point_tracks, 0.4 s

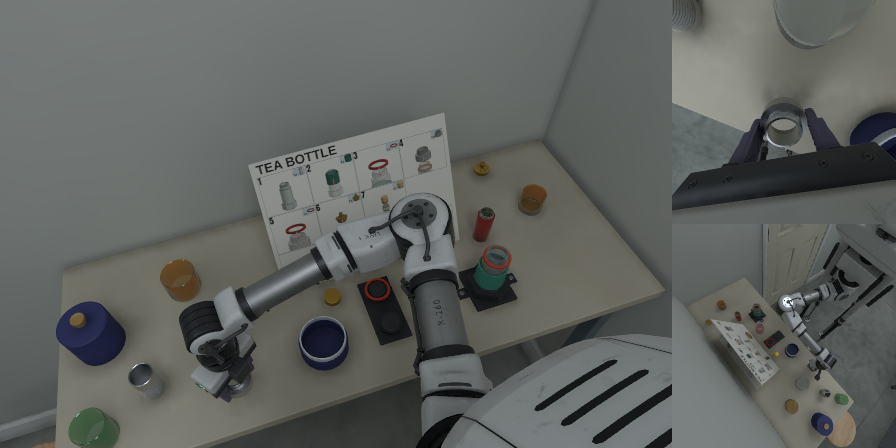R -187 294 926, 6 61 79, 53 -69 49, 57. Base. Camera 951, -6 -61 -79
0: (220.1, 353.7, 0.831)
1: (222.5, 397.1, 0.907)
2: (248.4, 362.3, 0.945)
base: (0.000, 0.000, 0.000)

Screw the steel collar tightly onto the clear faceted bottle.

0: (233.9, 340.0, 0.817)
1: (236.0, 382.2, 0.896)
2: (260.1, 353.2, 0.927)
